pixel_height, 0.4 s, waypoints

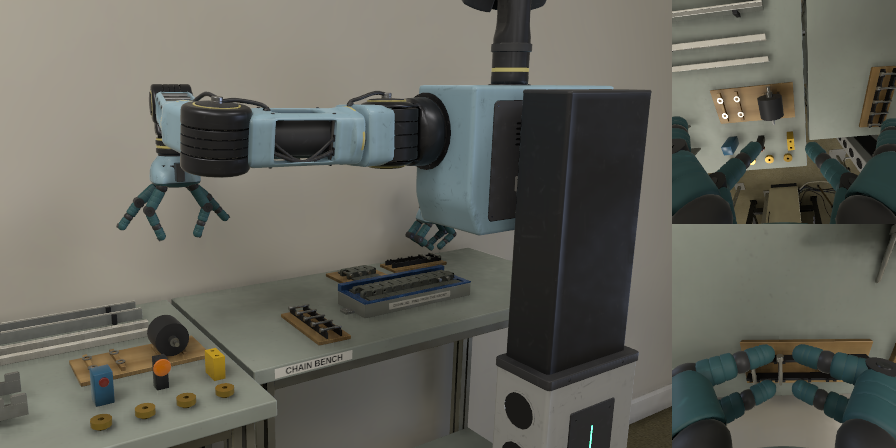R 251 438 1655, -2 100 3, -86 0 -50, 14, tips 19 -15 109, 19 15 109, -19 15 109, -19 -15 109. L -281 262 1132, 0 100 0, 90 0 43, 112, tips 19 92 115, 19 -91 115, -19 -32 131, -19 31 132. Base. Camera 483, 0 22 98, 100 -1 0

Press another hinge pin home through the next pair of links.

R428260014502500500501t500500500i500500500m500500500r500500500 L176228221500501499500t500500500i500500500m500501500r500500500
